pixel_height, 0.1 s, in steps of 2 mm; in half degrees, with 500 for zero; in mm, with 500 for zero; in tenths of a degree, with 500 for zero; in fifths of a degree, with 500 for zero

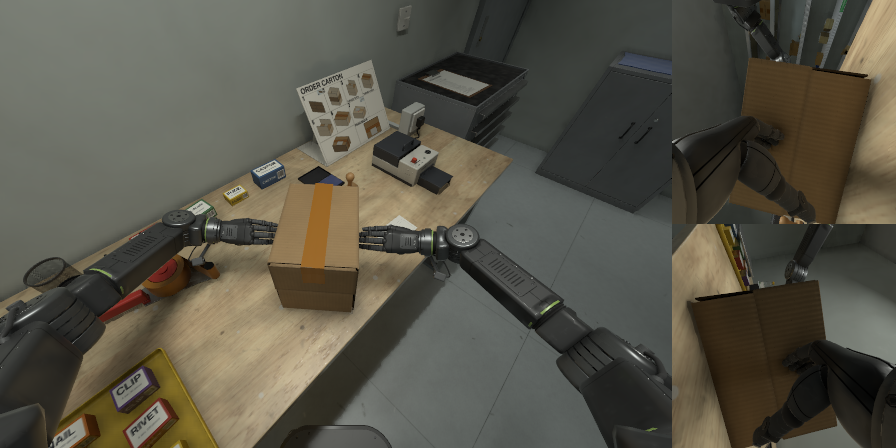R 100 548 407, -54 67 51, -84 -48 -27, 81, tips 12 -10 103, 18 82 106, 4 85 106, -10 87 103, -23 88 85. L -181 551 427, 61 66 43, -79 48 39, 81, tips 12 10 103, 18 -87 105, 4 -88 106, -10 -90 102, -23 -88 86. Base. Head 0 49. Camera 1537, 0 75 66, 100 0 0

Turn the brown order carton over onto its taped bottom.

R373242500500500499500t500500500i500505499m500512498r499508498l500500500 L267236499500500500500t500500500i500491496m500492498r499497500l500500500 B500500500 E500500
